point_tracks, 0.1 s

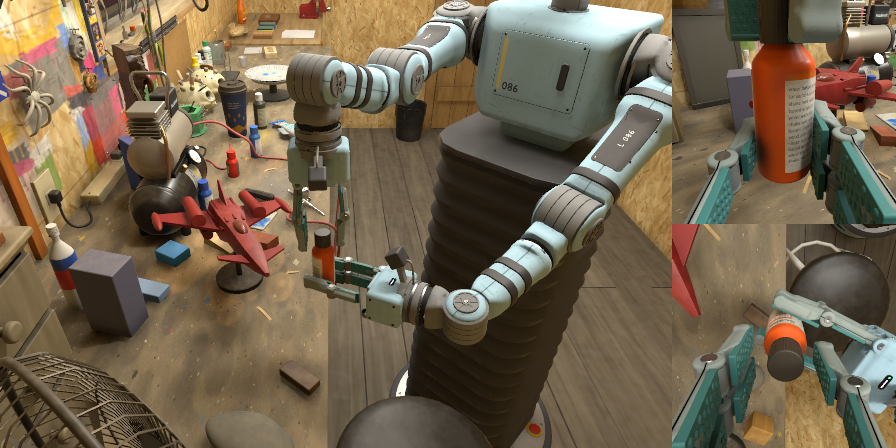R -22 15 739, 2 86 51, 100 -2 -1, 44. L -23 82 781, -89 -21 40, 45 -46 76, 33. Camera 687, 1 -83 -56
0: (318.1, 159.4, 0.677)
1: (299.7, 233.0, 0.739)
2: (341.8, 232.3, 0.738)
10: (390.7, 294.6, 0.733)
11: (328.2, 265.5, 0.801)
12: (312.6, 283.5, 0.761)

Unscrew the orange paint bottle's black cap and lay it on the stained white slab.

0: (318.1, 159.2, 0.677)
1: (299.7, 232.7, 0.739)
2: (341.9, 232.2, 0.738)
10: (390.6, 294.4, 0.733)
11: (323.4, 270.8, 0.789)
12: (317.5, 277.6, 0.773)
